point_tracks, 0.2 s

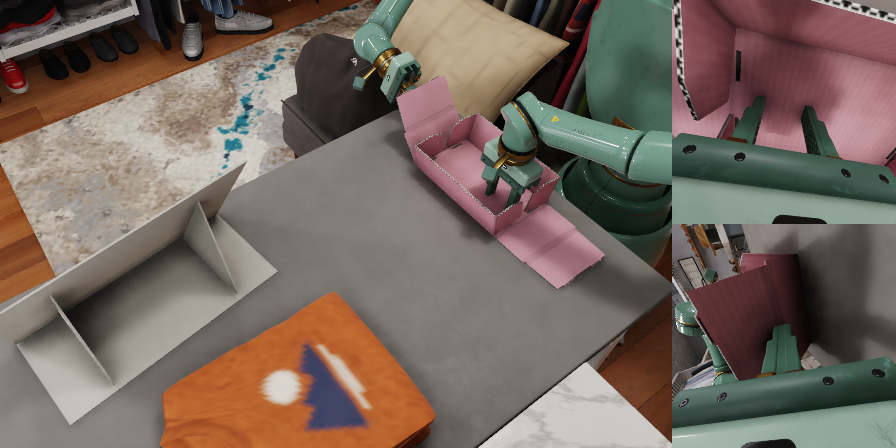R 191 -243 1296, 53 81 -24, -17 38 91, 0. L 331 -53 1206, 0 63 78, -56 -65 52, 45. Base. Camera 925, 0 -62 -78
0: (392.8, 68.7, 1.326)
1: (424.8, 107.9, 1.287)
2: (421.9, 113.0, 1.305)
10: (513.5, 154.0, 1.113)
11: (488.5, 187.0, 1.223)
12: (511.0, 207.0, 1.189)
base: (0.000, 0.000, 0.000)

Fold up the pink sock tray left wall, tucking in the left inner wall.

0: (396.4, 73.4, 1.322)
1: (427.8, 114.3, 1.288)
2: (424.7, 119.0, 1.307)
10: (512.8, 156.1, 1.117)
11: (488.0, 188.9, 1.227)
12: (510.5, 208.8, 1.193)
